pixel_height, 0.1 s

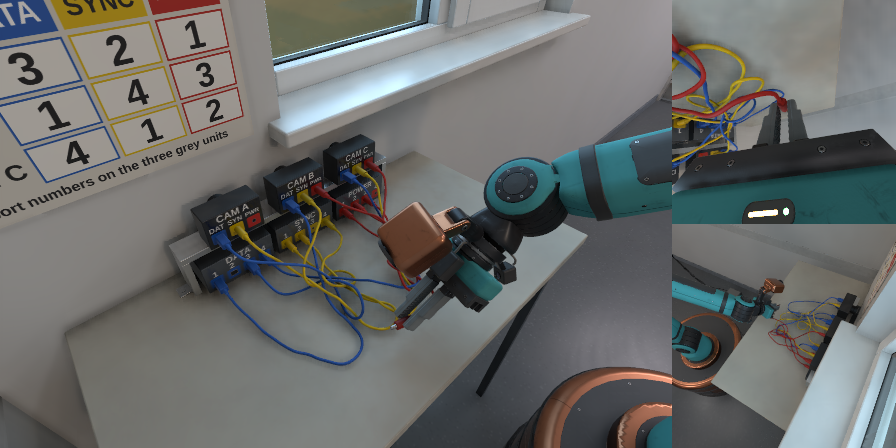R 92 441 296, -65 70 -31, 44 0 -90, 12. Camera 506, -2 66 75, 100 3 0

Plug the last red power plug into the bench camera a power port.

R380286099500536500488
